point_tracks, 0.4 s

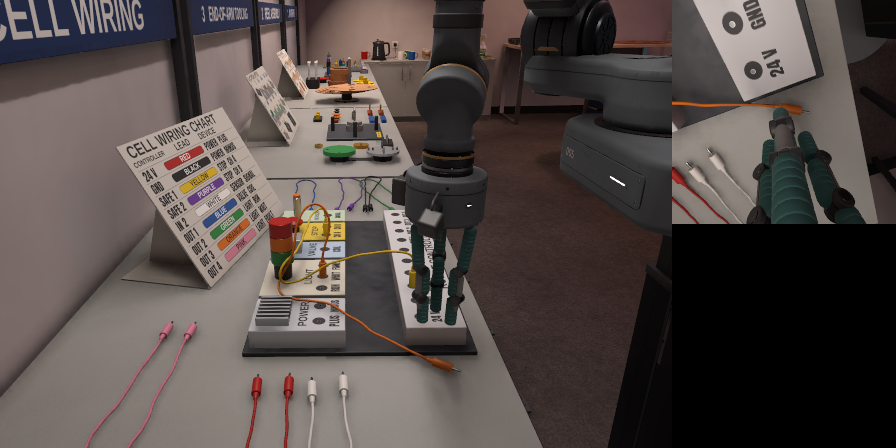R 139 119 727, 0 93 36, 93 -13 34, 28. Base. Camera 475, -2 -93 -37
0: (441.6, 227.9, 0.684)
1: (420.4, 311.9, 0.719)
2: (450.3, 305.4, 0.735)
base: (0.000, 0.000, 0.000)

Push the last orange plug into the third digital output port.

0: (441.1, 236.7, 0.685)
1: (421.0, 319.5, 0.722)
2: (450.7, 312.2, 0.738)
